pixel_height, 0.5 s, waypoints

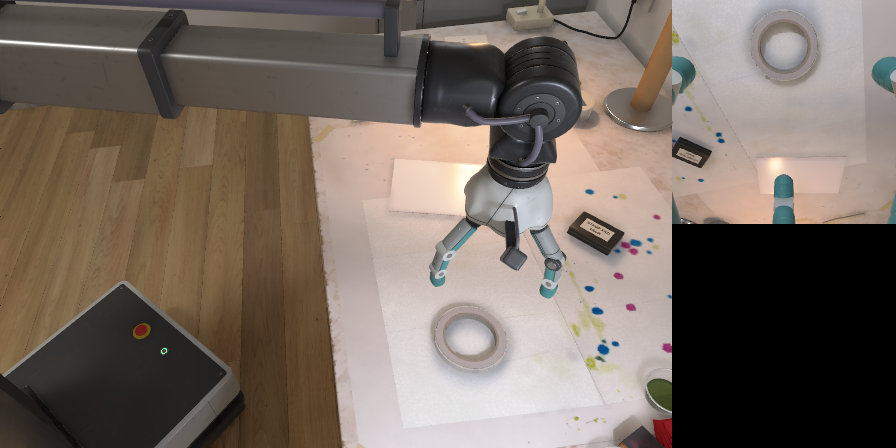R 162 531 396, 0 100 0, -77 0 64, 130, tips 0 -73 147, 63 36 146, -63 36 146. Camera 734, -4 75 66, 100 6 0

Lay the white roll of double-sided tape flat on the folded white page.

R476311075500500500501t500500500i500500500m500500500
